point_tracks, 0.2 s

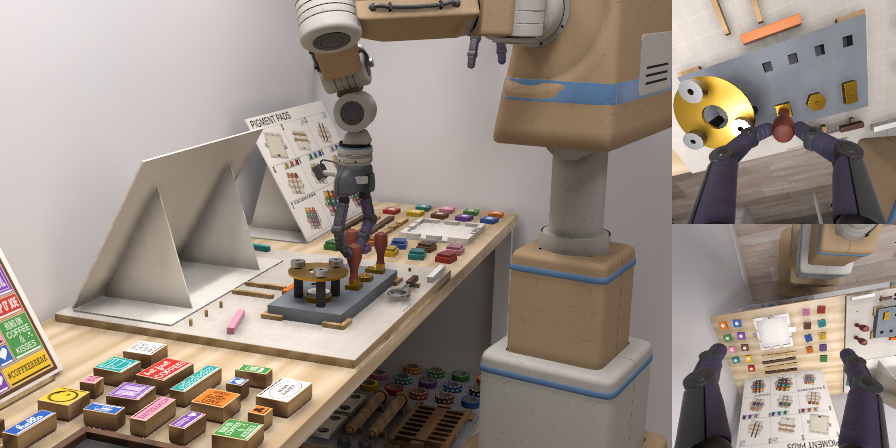R 316 -344 2045, -1 97 23, -56 19 -81, 126, tips 0 -74 146, 0 74 147. L 31 41 1679, -1 97 23, 59 -18 79, 20, tips 0 18 145, 0 -19 146. Base. Camera 540, 1 -97 -23
0: (488.5, -0.2, 2.017)
1: (500.7, 56.8, 2.104)
2: (470.6, 60.6, 1.985)
3: (0.000, -0.074, 0.146)
4: (0.000, 0.074, 0.147)
10: (353.7, 178.0, 1.651)
11: (359.6, 244.3, 1.694)
12: (346.3, 249.0, 1.663)
13: (0.000, 0.018, 0.145)
14: (0.000, -0.019, 0.146)
base: (0.000, 0.000, 0.000)

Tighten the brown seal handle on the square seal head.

0: (488.5, -0.1, 2.017)
1: (500.7, 56.8, 2.104)
2: (470.6, 60.6, 1.986)
10: (353.5, 177.7, 1.651)
11: (359.0, 244.3, 1.692)
12: (346.7, 248.4, 1.665)
